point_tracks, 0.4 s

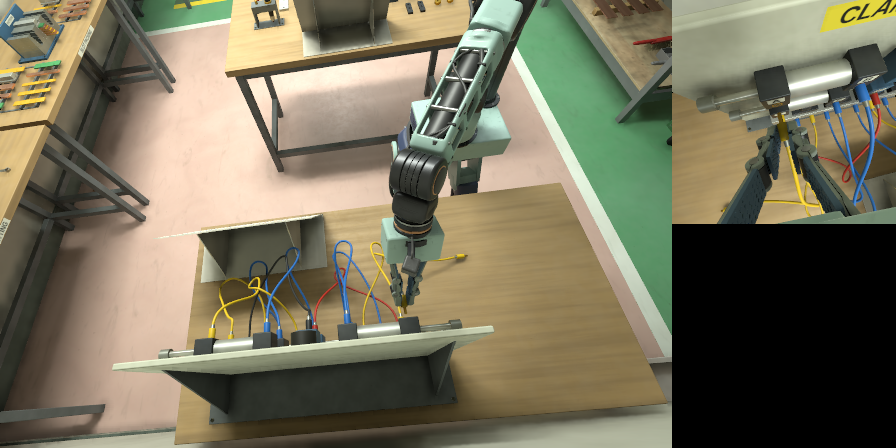R 139 145 651, 5 79 62, -100 9 -2, 13. Base. Camera 967, -11 -45 -89
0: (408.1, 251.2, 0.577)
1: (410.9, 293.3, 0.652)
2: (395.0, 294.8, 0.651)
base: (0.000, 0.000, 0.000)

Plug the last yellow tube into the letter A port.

0: (410.2, 255.8, 0.574)
1: (408.8, 298.0, 0.649)
2: (399.0, 298.6, 0.649)
